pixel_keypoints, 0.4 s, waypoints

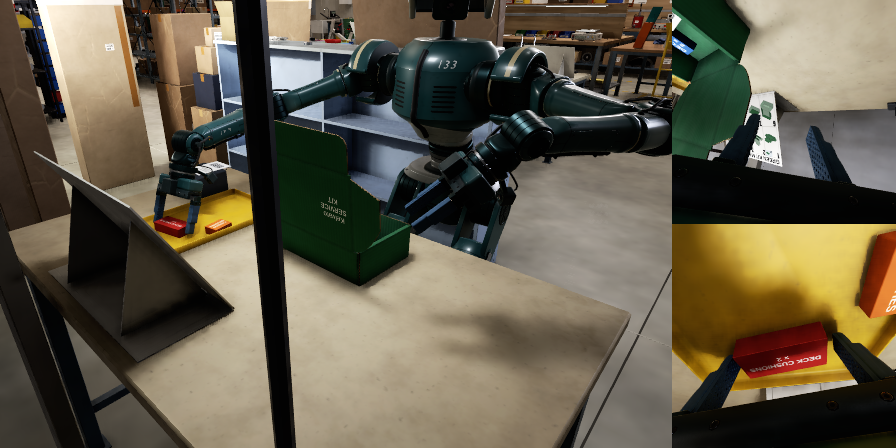R -414 0 1169, -20 98 8, 85 22 -47, 108. L 135 -14 765, -76 59 28, 4 47 -88, 55. Base. Camera 527, -1 -90 -43

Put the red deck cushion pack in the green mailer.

R346430500323492497352505505 B500500500
